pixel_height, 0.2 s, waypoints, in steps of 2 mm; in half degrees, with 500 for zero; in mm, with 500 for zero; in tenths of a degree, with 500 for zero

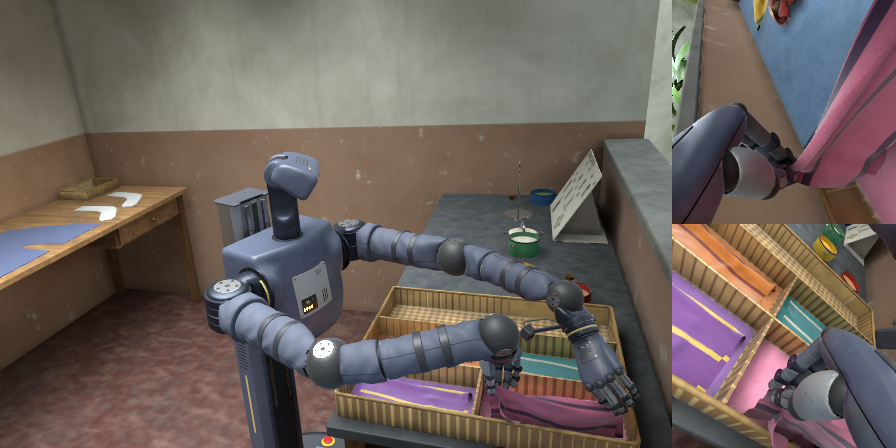R 262 722 923, 0 100 2, 32 -2 95, 0, tips 15 41 125, 22 52 126, 4 50 127, -13 47 122, -28 49 109. L 477 725 841, 53 82 -21, 35 1 94, 0, tips 13 -39 125, 21 -50 125, 4 -50 126, -13 -47 122, -27 -49 109. Base. Camera 1630, -3 34 94, 100 8 0

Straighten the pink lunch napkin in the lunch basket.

R491386451500500500500t502517494i498490496m501493496r500499500l500500500 L615405450500500500500t504481493i499509497m500505497r500500500l500500500 B500500500
